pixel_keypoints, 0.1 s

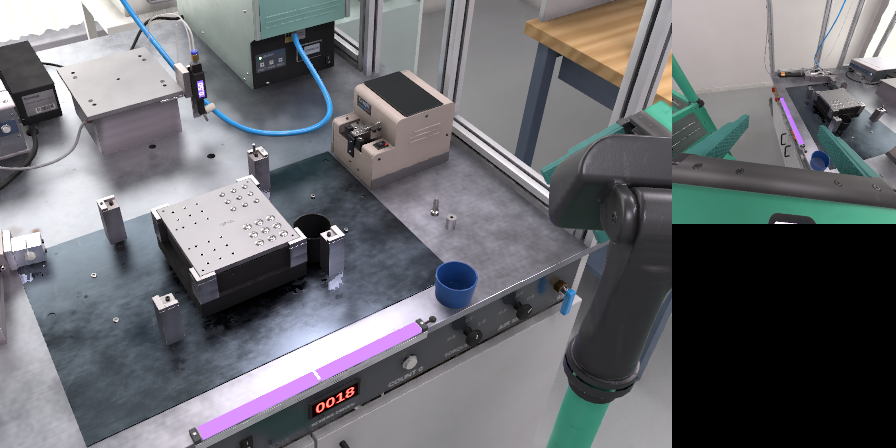R 309 -31 917, -86 50 12, -21 -56 80, 128. Camera 878, 1 -75 -66

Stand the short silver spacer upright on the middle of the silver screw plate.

R822389498765509500712416500
